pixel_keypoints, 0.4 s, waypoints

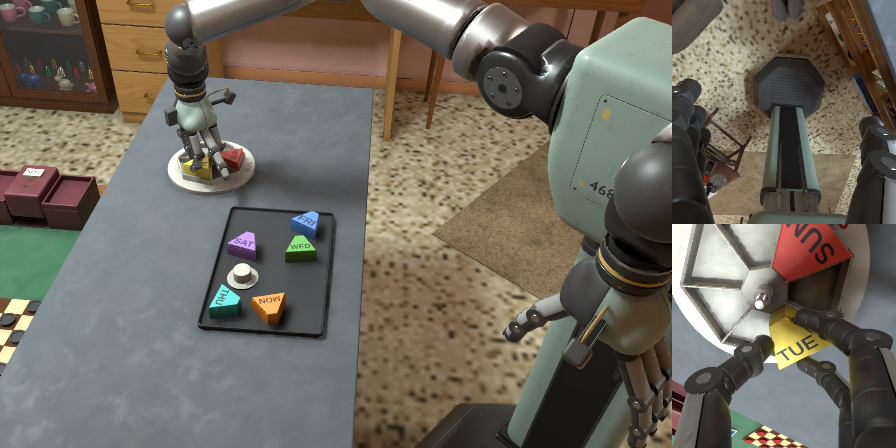R -289 -140 1309, -6 74 67, 68 52 -52, 103, tips 0 -18 146, 23 18 147, 0 103 128, -23 18 147. L 244 150 628, -3 75 67, -70 -49 51, 126, tips 0 76 145, 23 -74 147, 0 -74 147, -23 -74 147. Base. Camera 836, 4 -75 -67

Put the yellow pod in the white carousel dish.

R357331505348388502377423508t500505499i500496499m500500500r500496499 L780601500679658500810791500
